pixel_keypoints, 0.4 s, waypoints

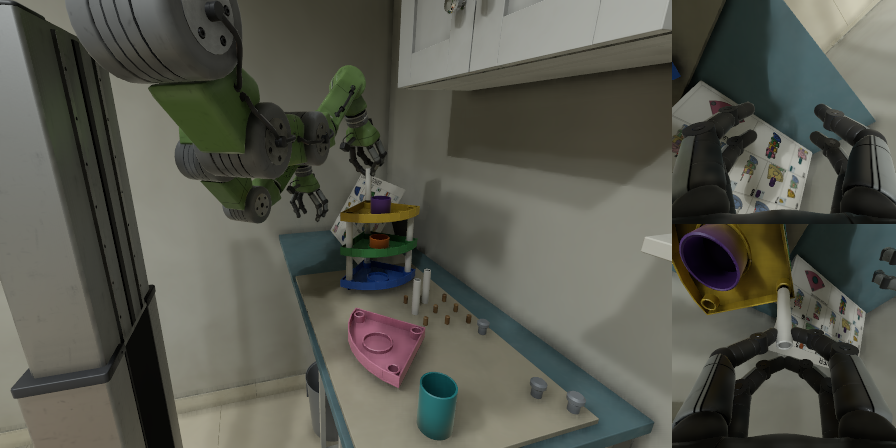R 107 -166 989, 31 73 61, -77 -18 61, 10, tips 18 -12 146, 18 14 146, -18 5 143, -18 -5 143. L -89 -36 1171, 12 88 45, -84 -16 53, 66, tips 18 41 147, 18 -41 147, -18 -41 147, -18 41 147. Base. Camera 478, 0 -96 -29

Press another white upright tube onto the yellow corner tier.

R525367504538421507532419501t500525486i500463477m500473482r500527482 L468436500t500500500i500500500m500500500r500500500 B500500500
